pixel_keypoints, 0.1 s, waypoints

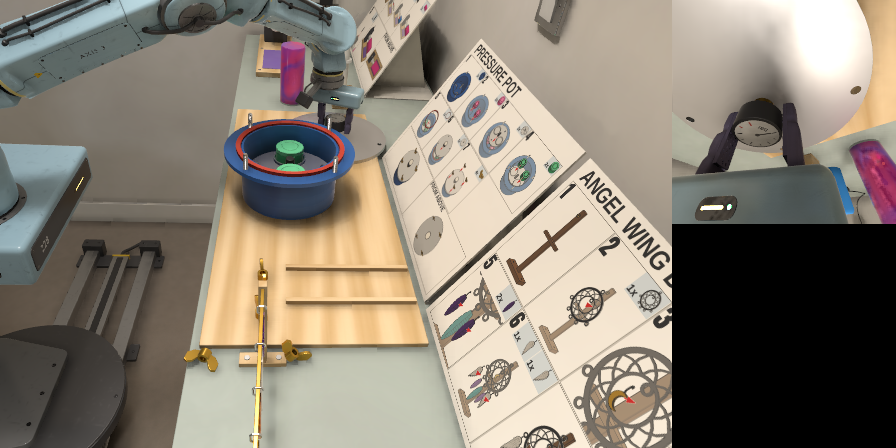R -26 -220 1124, -8 79 60, -96 -23 17, 48. Base. Camera 549, 8 -79 -60

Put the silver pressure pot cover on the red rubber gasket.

R491268500494350503480346498 B500500500
